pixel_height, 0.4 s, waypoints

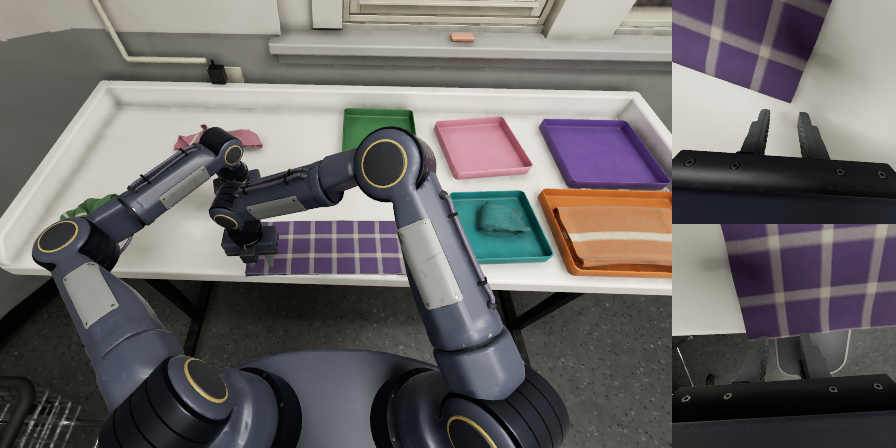R -180 687 350, 4 100 0, 100 -4 3, 35. L -231 688 506, 4 100 1, -96 4 -28, 31. Base. Head 0 56. Camera 744, 0 83 56, 100 0 0

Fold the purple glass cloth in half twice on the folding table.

R243262048501500497492 L249214048501527498497 B500500500 E500500
